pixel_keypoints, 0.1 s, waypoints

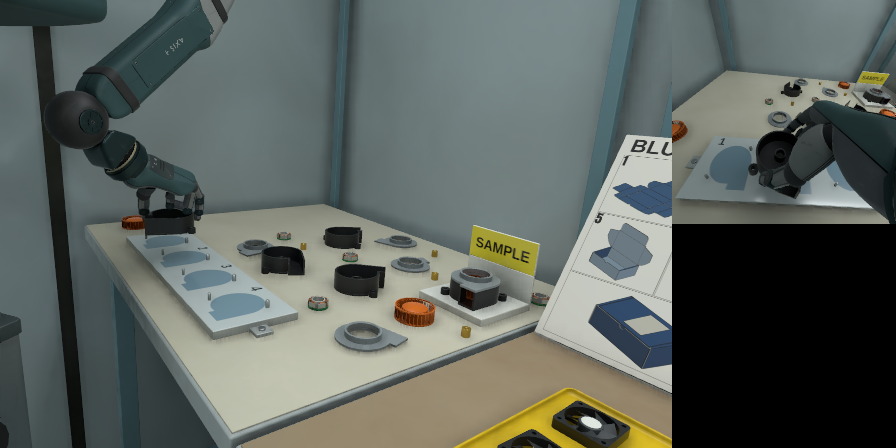R -282 -16 828, -21 65 73, 95 -2 30, 45, tips 15 5 124, 15 86 125, 6 45 63. Base. Camera 286, 5 -97 -24

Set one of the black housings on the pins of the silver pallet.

R338412602317483582345481587t501522498i502479498m500500500 B500500500
